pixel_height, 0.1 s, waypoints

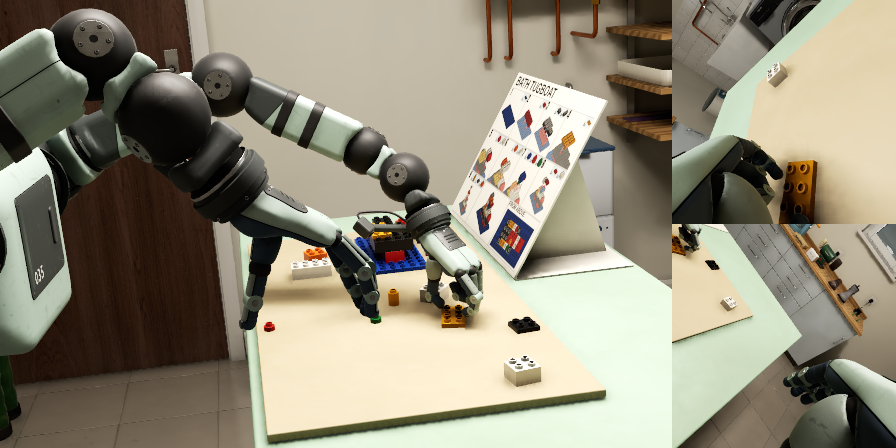R -48 277 736, 0 100 0, 97 0 23, 81, tips 13 -10 103, 18 89 104, 3 89 105, -11 90 102. L 122 469 1187, 0 100 0, -63 0 78, 23, tips 13 -15 90, 13 -64 91, 6 -36 62, -8 -34 56. Base. Camera 490, -2 27 96, 100 8 0

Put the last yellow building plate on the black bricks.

R305308213500501500500 L453315017500500500499t500499500i500501499m500499499r499500498 B500500500
